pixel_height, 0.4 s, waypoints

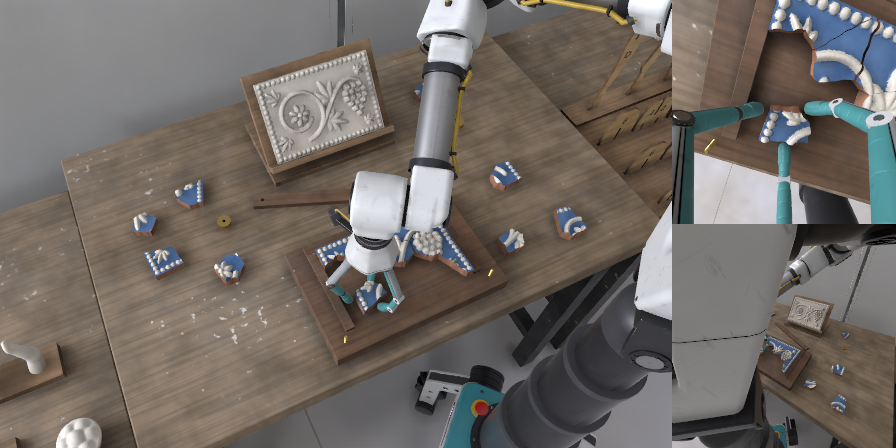R 59 952 469, 0 100 0, 96 0 28, 53, tips 0 -33 199, 29 17 200, -28 17 199. Base. Camera 997, 0 84 55, 100 0 0

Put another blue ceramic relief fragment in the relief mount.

R367287071500498500501t500501500i500500500m500500500 B500501500
